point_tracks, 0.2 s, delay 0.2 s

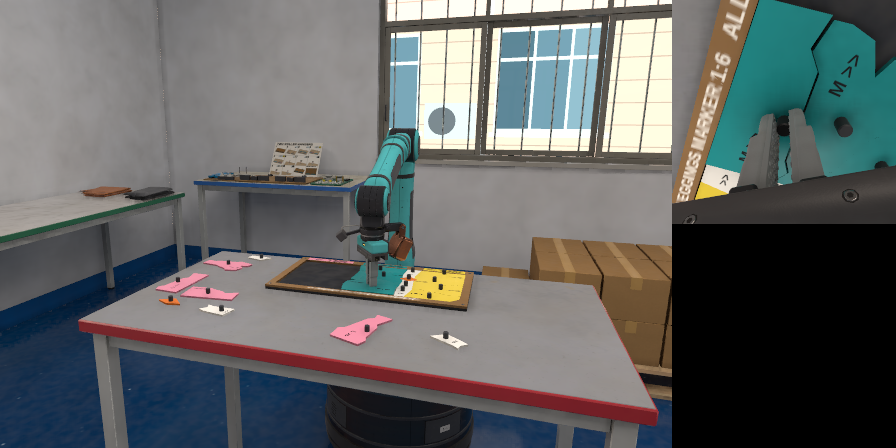R 99 157 1379, 0 98 22, -31 -20 93, 11. Base. Camera 477, 0 -98 -21
0: (371.2, 237.8, 1.353)
1: (372.8, 281.6, 1.365)
2: (368.6, 278.2, 1.393)
base: (0.000, 0.000, 0.000)

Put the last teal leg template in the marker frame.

0: (372.0, 238.6, 1.355)
1: (372.8, 281.8, 1.371)
2: (370.1, 279.5, 1.390)
